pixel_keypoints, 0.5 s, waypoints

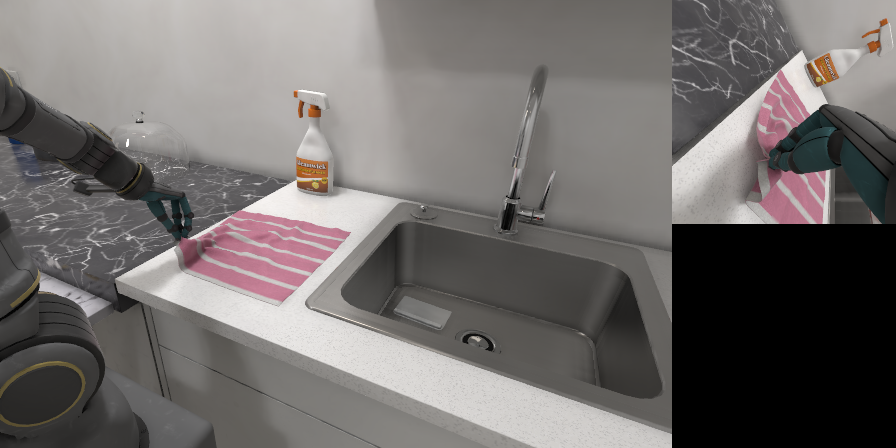R -295 16 743, 20 91 35, 47 -41 78, 0, tips 11 35 105, 16 42 105, 4 42 106. Camera 1313, 2 -90 -43

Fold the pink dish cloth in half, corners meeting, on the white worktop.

R391417378377508421385501423t504523490i500485493m500492496
